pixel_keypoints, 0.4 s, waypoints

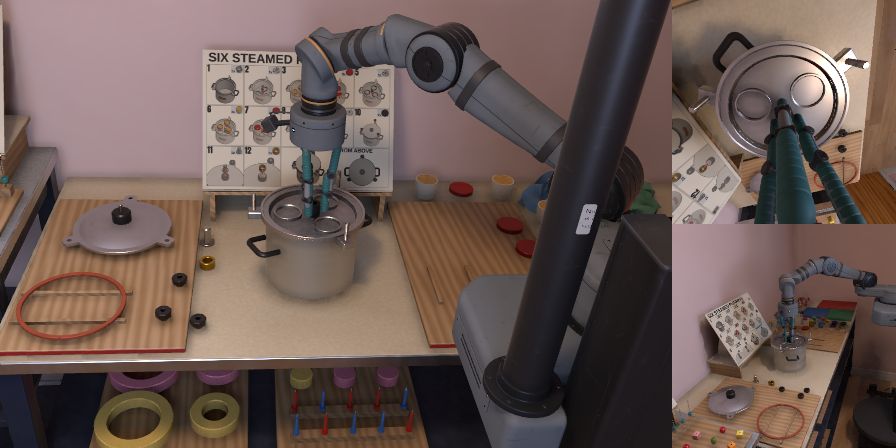R -43 -37 1356, -6 84 54, 54 48 -69, 26. Base. Camera 864, 7 -84 -54

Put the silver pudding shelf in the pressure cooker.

R480389502472466500482480503 B500500500
